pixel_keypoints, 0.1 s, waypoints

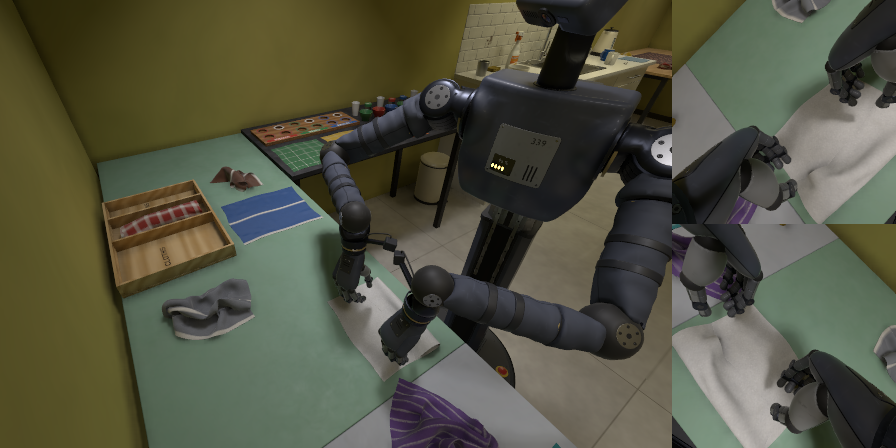R 76 174 863, 40 53 75, -55 79 -26, 23, tips 15 28 125, 21 66 125, 4 66 125, -13 66 122, -28 68 109. L 157 260 744, 40 53 75, 84 -54 -7, 22, tips 15 -28 124, 21 -65 125, 4 -65 125, -13 -66 121, -27 -68 109. Base. Camera 732, 2 -79 -61

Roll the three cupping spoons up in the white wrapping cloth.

R511569501533585502522609499t500498500i500503500m500503500r500503500l500503500 L553646499576661499559677500t500503500i500497500m500497500r500497500l500497500 B500500500
